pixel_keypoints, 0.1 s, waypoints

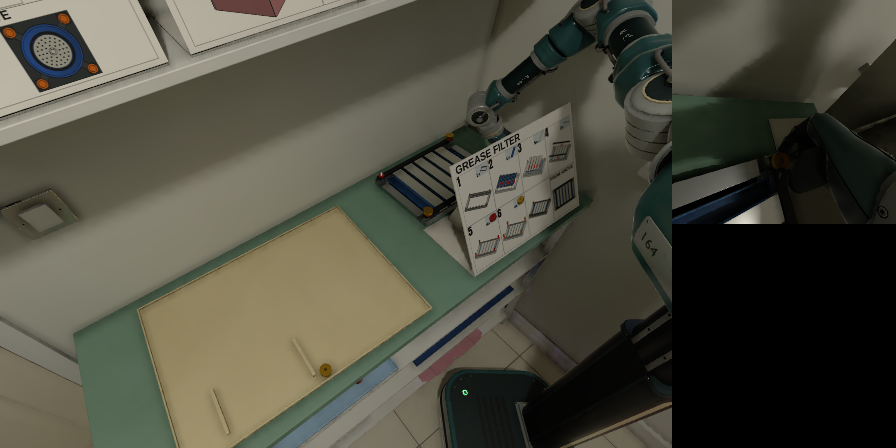R 504 -185 1088, 7 65 75, 99 7 -14, 8, tips 7 31 124, 18 64 125, 7 45 70, -10 42 62, -21 41 56. Base. Camera 1649, -7 -65 -76

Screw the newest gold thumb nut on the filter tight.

R674360499658409499665409500t507499500i497501499m500500499r500500499l500500500 B500500500
